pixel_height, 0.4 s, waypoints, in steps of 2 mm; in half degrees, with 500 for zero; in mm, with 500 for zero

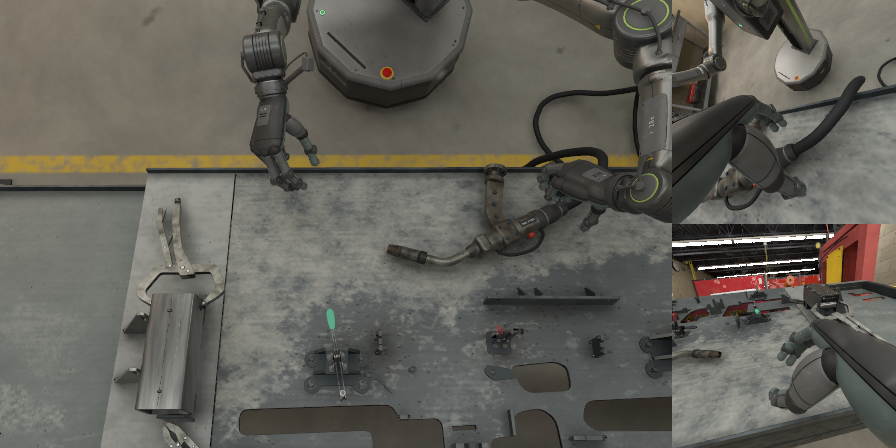R -62 1066 253, 52 64 -57, -44 -37 -82, 49, tips 18 22 148, 28 89 149, 7 89 149, -12 48 79, -26 46 71. L 477 1082 189, -2 94 -33, 49 -28 -82, 98, tips 18 2 148, 28 -113 149, 7 -114 150, -12 -48 79, -25 -47 71. Camera 2027, 0 99 13, 100 0 0

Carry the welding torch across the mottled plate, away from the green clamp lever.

R305170481t500499500i500500499m500500500r500500500l500501500 L575189496497502498500t500499500i500500500m500500500r500501499l499500500
